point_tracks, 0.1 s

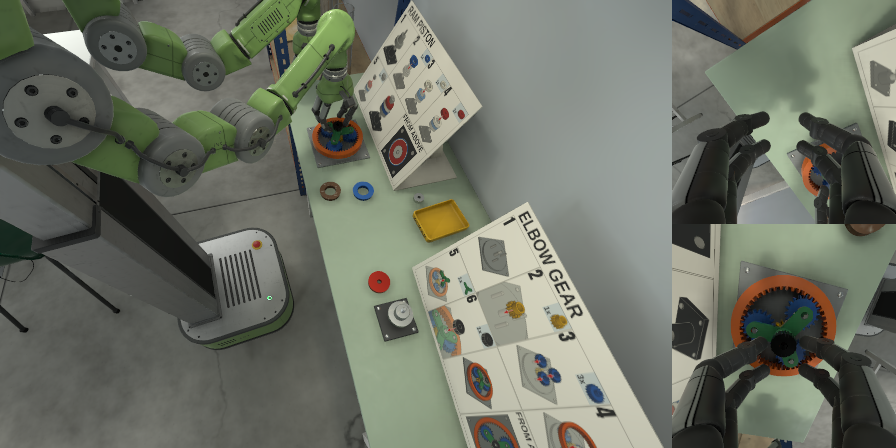R -3 -295 896, 0 47 88, -88 42 -23, 35, tips 18 -25 146, 18 25 147, -18 25 146, -18 -25 147. L -71 -434 945, -1 47 88, 96 25 -12, 32, tips 18 24 147, 18 -24 147, -18 -24 147, -18 23 147. Base. Camera 727, 1 -47 -88
0: (333.9, 83.7, 0.790)
1: (342.1, 116.6, 0.902)
2: (325.4, 123.2, 0.889)
3: (0.018, -0.025, 0.146)
4: (0.018, 0.025, 0.147)
5: (-0.018, 0.025, 0.146)
6: (-0.018, -0.025, 0.147)
10: (309.0, 40.2, 0.839)
11: (319.8, 81.0, 0.941)
12: (303.4, 77.8, 0.948)
13: (0.018, 0.024, 0.147)
14: (0.018, -0.024, 0.147)
15: (-0.018, -0.024, 0.147)
16: (-0.018, 0.023, 0.147)
base: (0.000, 0.000, 0.000)

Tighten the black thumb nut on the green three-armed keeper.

0: (331.7, 85.0, 0.787)
1: (337.0, 115.3, 0.904)
2: (326.5, 127.1, 0.882)
3: (0.018, -0.026, 0.146)
5: (-0.018, 0.025, 0.147)
10: (309.0, 40.2, 0.839)
11: (319.8, 81.0, 0.942)
12: (303.4, 77.8, 0.948)
15: (-0.018, -0.023, 0.147)
